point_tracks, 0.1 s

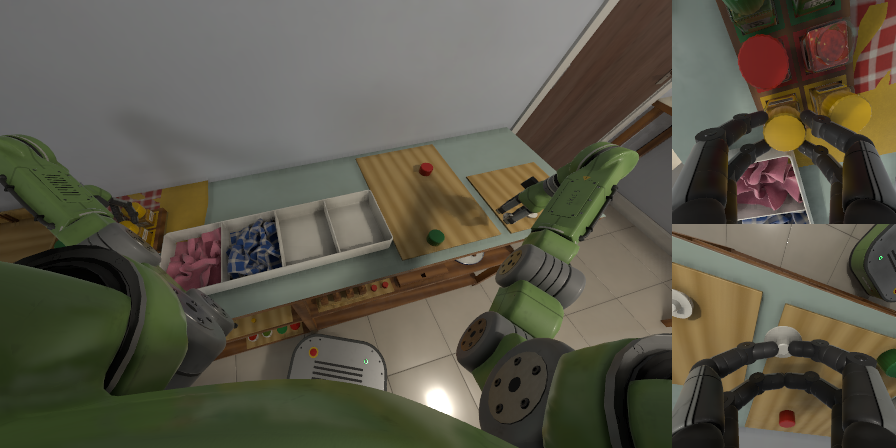R 536 -34 710, -13 37 92, -82 48 -30, 8, tips 18 -12 130, 18 12 130, -18 6 127, -18 -6 128. L -605 11 636, 0 54 84, 1 -84 54, 34, tips 21 25 146, 18 -25 146, -18 -23 146, -18 24 146. Base. Head 9 57. Camera 659, 0 -54 -84
0: (540.9, 193.6, 0.599)
1: (506.7, 210.1, 0.714)
2: (501.4, 214.3, 0.705)
3: (0.018, -0.012, 0.130)
4: (0.018, 0.012, 0.130)
5: (-0.018, 0.006, 0.127)
6: (-0.018, -0.006, 0.128)
10: (81.6, 200.3, 0.535)
11: (126.7, 218.9, 0.651)
12: (116.7, 235.1, 0.621)
13: (0.021, 0.025, 0.146)
14: (0.018, -0.025, 0.146)
15: (-0.018, -0.023, 0.146)
16: (-0.018, 0.024, 0.146)
base: (0.000, 0.000, 0.000)
head: (0.151, 1.001)

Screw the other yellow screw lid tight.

0: (541.0, 193.7, 0.599)
1: (506.0, 210.9, 0.713)
2: (502.3, 213.8, 0.707)
3: (0.018, -0.005, 0.125)
4: (0.018, 0.000, 0.124)
5: (-0.018, 0.000, 0.124)
6: (-0.018, 0.000, 0.124)
10: (75.3, 194.2, 0.519)
11: (123.2, 213.4, 0.637)
12: (111.6, 231.8, 0.604)
13: (0.020, 0.030, 0.146)
14: (0.018, -0.030, 0.146)
15: (-0.018, -0.028, 0.146)
16: (-0.018, 0.029, 0.146)
head: (0.154, 1.000)
